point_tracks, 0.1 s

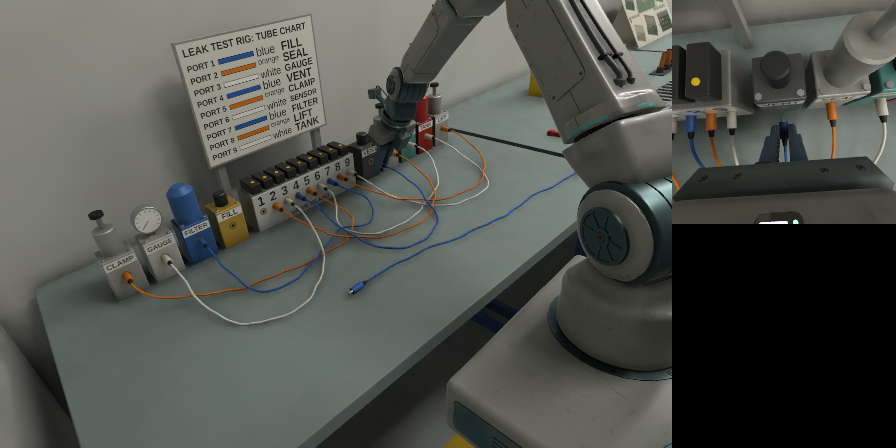R 113 -156 1079, -16 61 77, 77 -41 48, 12. Base. Camera 1353, -12 -84 -52
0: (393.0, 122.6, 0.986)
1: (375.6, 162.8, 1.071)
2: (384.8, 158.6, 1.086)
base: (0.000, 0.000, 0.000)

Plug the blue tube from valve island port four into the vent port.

0: (392.4, 122.7, 0.988)
1: (376.8, 162.1, 1.076)
2: (382.6, 159.4, 1.086)
